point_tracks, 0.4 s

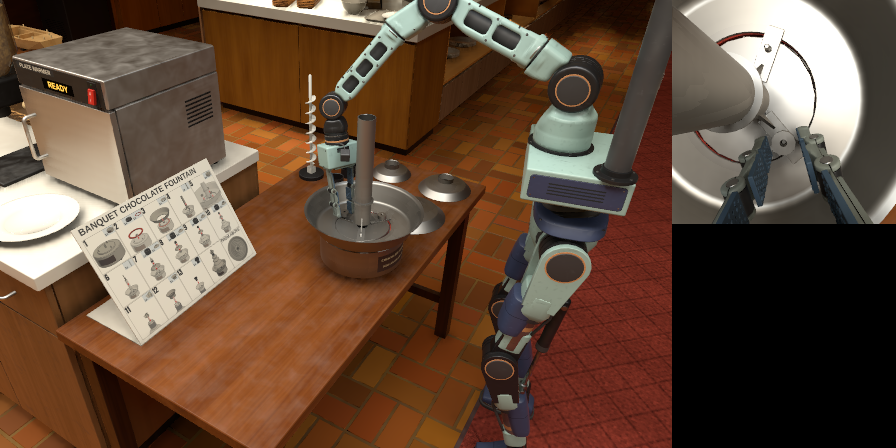R 21 -46 1509, 10 93 36, -87 25 -41, 31. Base. Camera 923, 1 -84 -54
0: (338.5, 164.4, 1.466)
1: (350.6, 204.2, 1.519)
2: (334.5, 208.6, 1.498)
base: (0.000, 0.000, 0.000)

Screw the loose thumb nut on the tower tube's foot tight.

0: (333.7, 166.5, 1.457)
1: (346.5, 203.0, 1.526)
2: (336.8, 211.1, 1.489)
